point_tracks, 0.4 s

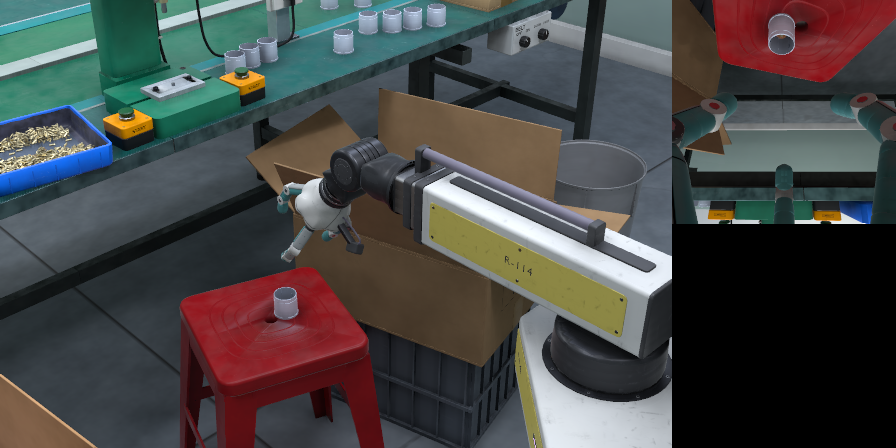R -63 15 1645, -41 43 81, -91 -10 -40, 88, tips 0 -52 147, 45 26 146, -45 26 146. Camera 1513, -2 -86 -51
0: (326.4, 200.4, 1.548)
1: (327.3, 234.3, 1.667)
2: (269.8, 228.3, 1.623)
3: (0.000, -0.052, 0.147)
4: (0.045, 0.026, 0.146)
5: (-0.045, 0.026, 0.146)

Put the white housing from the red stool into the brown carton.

0: (327.7, 225.4, 1.572)
1: (328.0, 256.4, 1.691)
2: (271.2, 250.7, 1.647)
4: (0.046, 0.027, 0.146)
